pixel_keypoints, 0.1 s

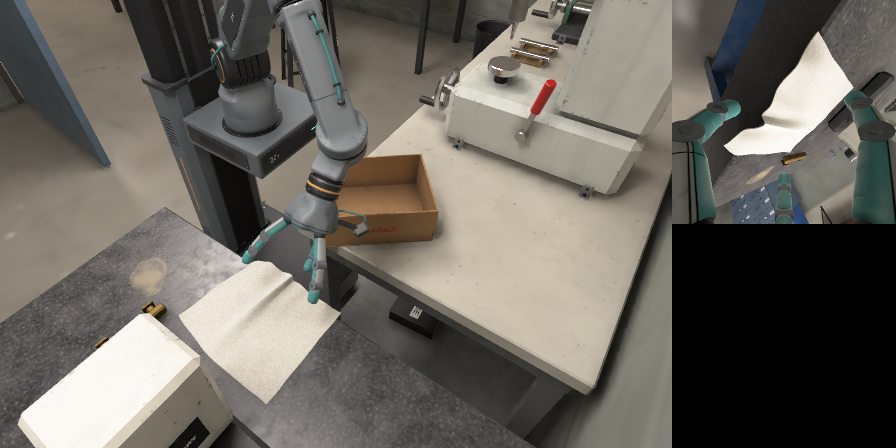R -78 84 772, -35 90 25, -42 9 -90, 134, tips 0 -62 147, 70 41 147, -70 41 147. Camera 771, -3 -68 -73

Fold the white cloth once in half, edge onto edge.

R466473448470543471430592477t500502500i500500500m500500500
